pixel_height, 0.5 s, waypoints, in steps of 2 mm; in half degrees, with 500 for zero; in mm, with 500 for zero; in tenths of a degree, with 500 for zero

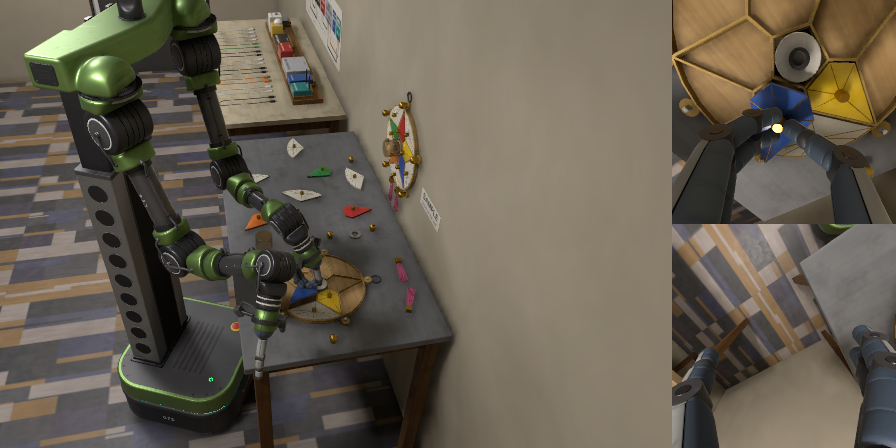R -124 1138 863, 0 100 0, 23 0 97, 126, tips 0 -75 146, 12 74 147, -12 74 147. L -42 1236 1186, -1 100 1, 89 1 -46, 1, tips 0 7 144, 12 -10 146, -12 -11 146. Base. Camera 2110, 2 64 77, 100 -4 0

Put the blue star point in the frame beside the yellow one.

R268348486t500500500i500500500m500500500 L305287429499501500499t500489495i500509496m500510496 B500499500
